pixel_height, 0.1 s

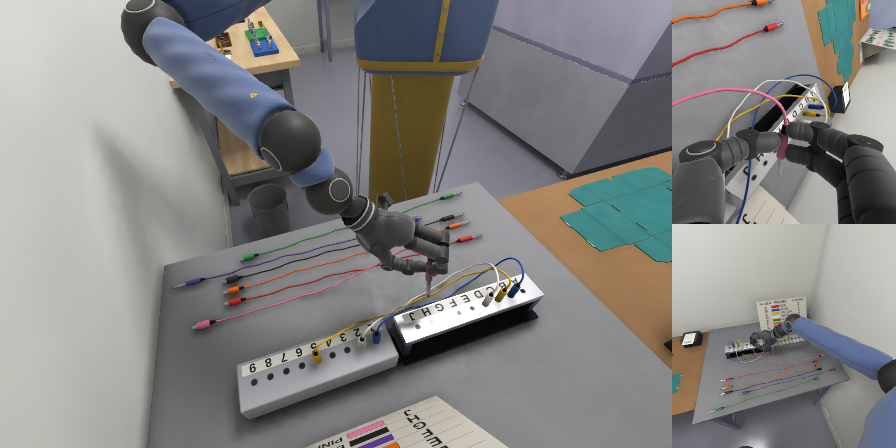R 158 500 339, 71 70 -9, 66 -70 -26, 5, tips 0 -16 158, 15 11 160, -15 12 161. Base. Camera 652, -4 73 68, 100 5 0

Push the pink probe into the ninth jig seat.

R429270160517520486495t500502499i500498500m500496498
